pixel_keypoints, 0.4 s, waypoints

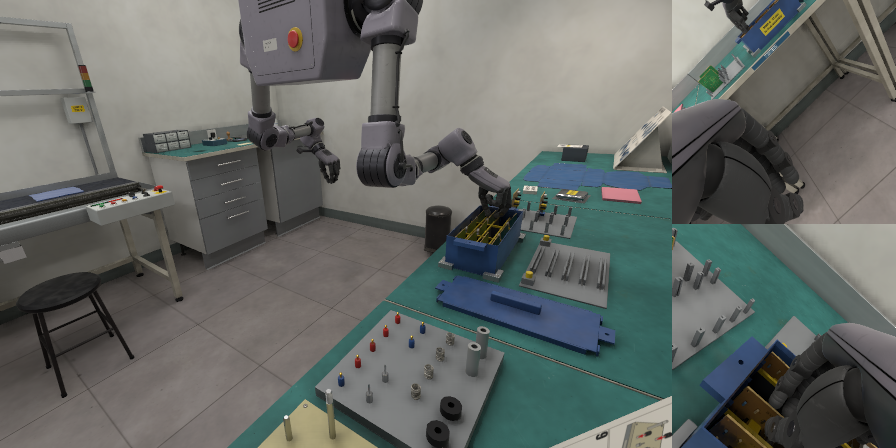R 450 -33 960, 8 93 35, 86 11 -50, 6, tips 15 36 124, 21 58 125, 5 57 125, -11 40 66, -27 38 59. L -26 -194 1489, 16 93 33, -68 -14 72, 8, tips 15 -35 124, 21 -58 125, 5 -58 125, -11 -40 66, -27 -38 59. Base. Camera 427, -6 -93 -36

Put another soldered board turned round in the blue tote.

R659410493652472491659473495t500500500i500500500m500499500r500501499l500500500 L489393500492433497494434503t500500500i500500500m500500500r500500500l499500500 B500500500
